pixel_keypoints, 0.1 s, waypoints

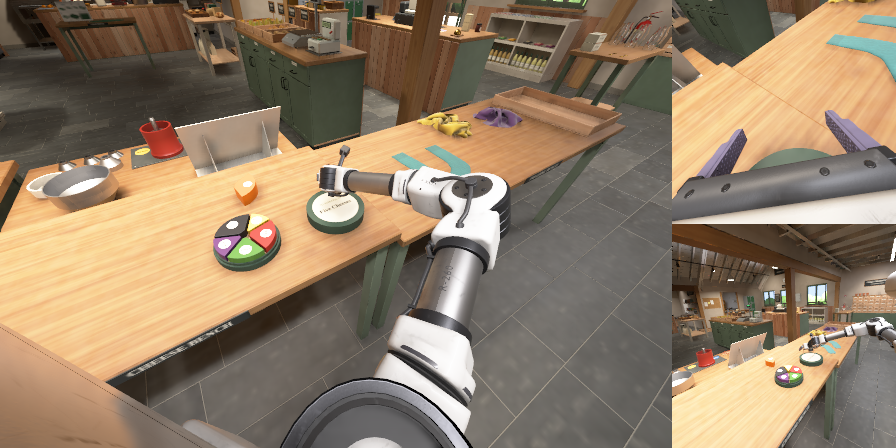R 16 -157 873, 12 -18 98, 99 9 -10, 110. Base. Head 21 45. Camera 573, 0 -71 -71

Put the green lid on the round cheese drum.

R498451508484446507520450506 B500500500 E497501
